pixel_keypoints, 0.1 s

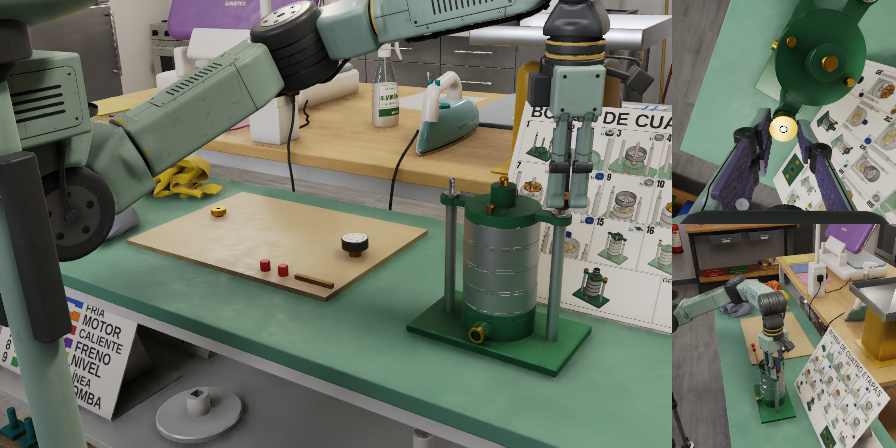R 272 -44 853, 4 93 36, 11 -36 93, 27. Base. Camera 495, -4 -93 -36

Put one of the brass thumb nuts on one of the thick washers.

R734295501721452509732438493
